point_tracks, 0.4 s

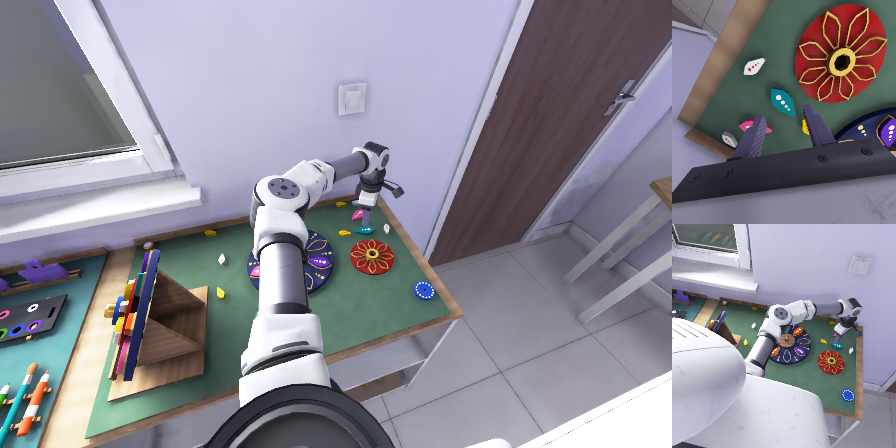R 105 -26 869, 1 70 71, -30 68 -67, 52. Base. Camera 1438, 0 -71 -71
0: (370.1, 186.0, 0.783)
1: (369.2, 208.1, 0.893)
2: (364.5, 222.5, 0.845)
base: (0.000, 0.000, 0.000)

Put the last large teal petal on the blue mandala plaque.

0: (370.9, 191.2, 0.803)
1: (365.2, 212.2, 0.913)
2: (370.2, 226.9, 0.863)
